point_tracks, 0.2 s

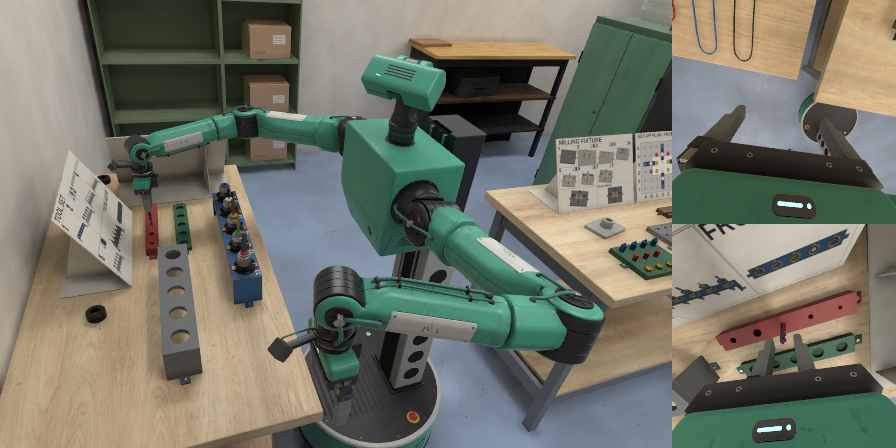R -638 -63 1524, -8 82 56, -20 -57 80, 28. L -15 277 760, -9 82 56, -34 -55 76, 110. Base. Camera 960, 9 -83 -56
0: (141.7, 173.1, 1.457)
1: (146.4, 208.2, 1.505)
2: (148.3, 200.7, 1.544)
10: (332.0, 338.2, 0.693)
11: (314.4, 356.6, 0.810)
12: (339.6, 420.4, 0.711)
base: (0.000, 0.000, 0.000)

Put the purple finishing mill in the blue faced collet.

0: (142.5, 179.4, 1.469)
1: (147.0, 214.0, 1.517)
2: (148.9, 206.4, 1.556)
10: (332.0, 338.1, 0.693)
11: (314.3, 356.5, 0.810)
12: (339.5, 420.3, 0.711)
